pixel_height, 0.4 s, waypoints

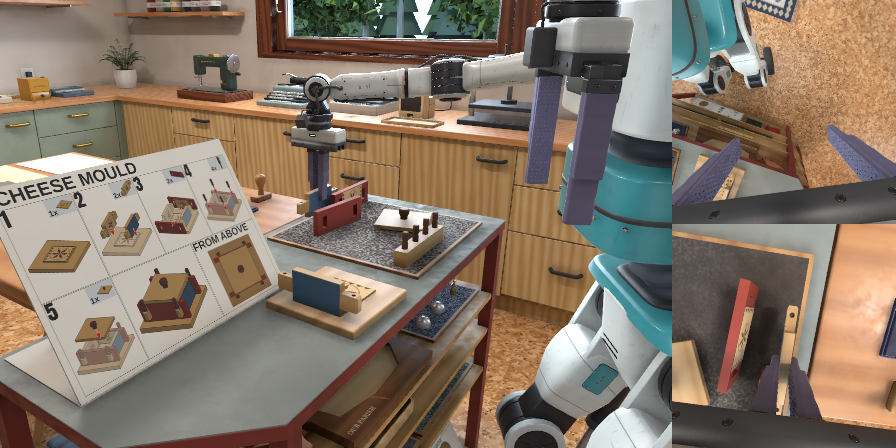R -42 391 1290, 0 100 0, -84 0 54, 13. L 227 157 537, 0 100 0, -8 0 -100, 128. Base. Camera 462, 0 34 94, 100 0 0

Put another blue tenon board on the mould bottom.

R318170133500498500487 L555189305 B500500500
